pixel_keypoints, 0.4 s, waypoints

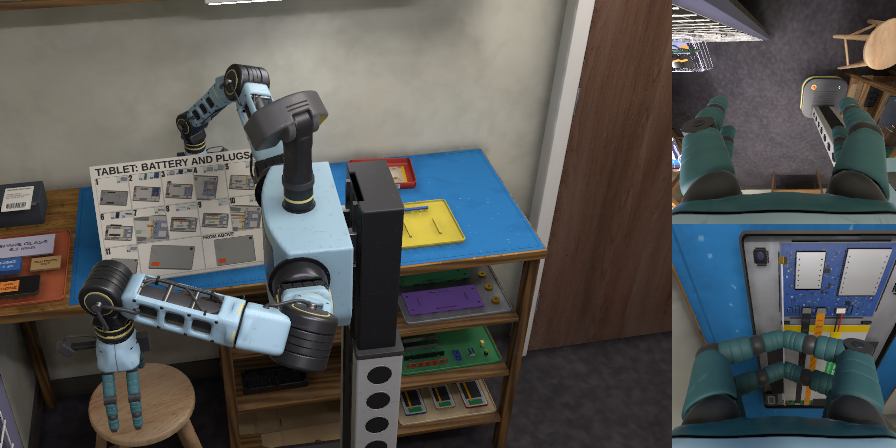R -396 -103 2447, 0 81 59, 18 58 -80, 0, tips 19 -5 108, 19 4 108, -19 4 108, -19 -4 108. L -343 275 1384, 0 81 59, -16 -58 80, 112, tips 19 66 131, 19 -66 131, -19 -66 131, -19 66 131. Base. Camera 2227, 1 -81 -59

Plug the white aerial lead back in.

R345404499350453499349458499t500501499i500497498m500497498r500503498 L281669500 B500500500
